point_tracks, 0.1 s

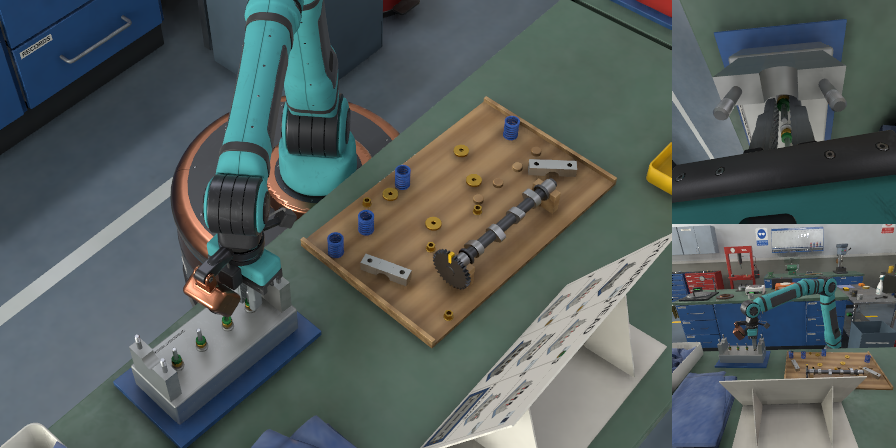R -137 117 1781, 3 65 76, 80 44 -40, 14. Camera 1533, -2 -64 -77
0: (241.9, 249.3, 1.690)
1: (240.4, 291.8, 1.788)
2: (256.9, 301.9, 1.774)

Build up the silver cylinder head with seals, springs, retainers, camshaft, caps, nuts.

0: (241.6, 248.8, 1.689)
1: (243.3, 293.1, 1.785)
2: (253.0, 299.1, 1.777)
